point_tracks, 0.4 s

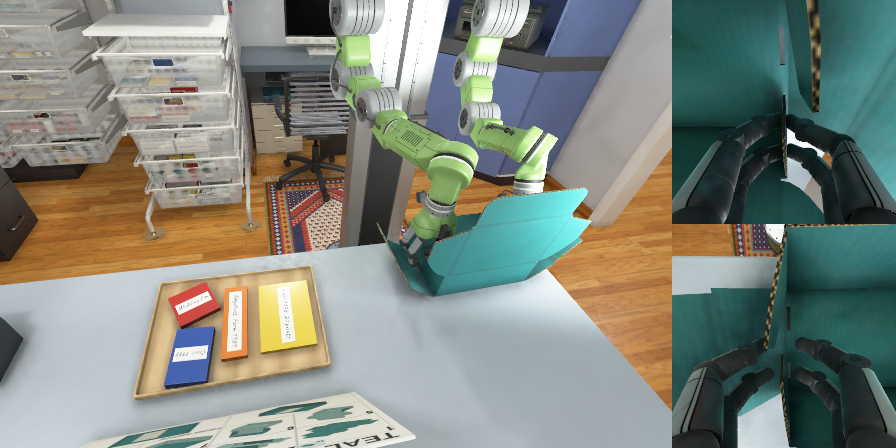R 206 81 798, -5 75 66, 97 -12 20, 25, tips 18 -22 146, 18 19 145, -18 19 146, -18 -19 145. L 444 73 816, 4 96 28, 98 -9 17, 0, tips 18 6 146, 18 -6 147, -18 -4 142, -18 8 144. Base. Camera 1500, 5 -75 -65
0: (434.3, 218.5, 0.720)
1: (413.2, 258.4, 0.794)
2: (430.8, 255.8, 0.803)
3: (0.018, -0.022, 0.146)
4: (0.018, 0.019, 0.145)
5: (-0.018, 0.019, 0.146)
6: (-0.018, -0.019, 0.145)
10: (524.7, 204.9, 0.783)
11: (522.3, 252.8, 0.818)
12: (515.0, 253.6, 0.815)
13: (0.018, 0.006, 0.146)
14: (0.018, -0.006, 0.147)
15: (-0.018, -0.004, 0.142)
16: (-0.018, 0.008, 0.144)
base: (0.000, 0.000, 0.000)

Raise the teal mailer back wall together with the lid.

0: (434.2, 220.7, 0.722)
1: (413.6, 260.4, 0.796)
2: (430.4, 257.9, 0.804)
3: (0.018, -0.018, 0.146)
4: (0.018, 0.017, 0.146)
5: (-0.018, 0.015, 0.147)
6: (-0.018, -0.017, 0.146)
10: (522.1, 212.0, 0.793)
11: (517.9, 258.0, 0.834)
12: (510.7, 258.8, 0.831)
13: (0.018, -0.017, 0.131)
14: (0.018, 0.029, 0.122)
15: (-0.018, 0.028, 0.123)
16: (-0.018, -0.028, 0.123)
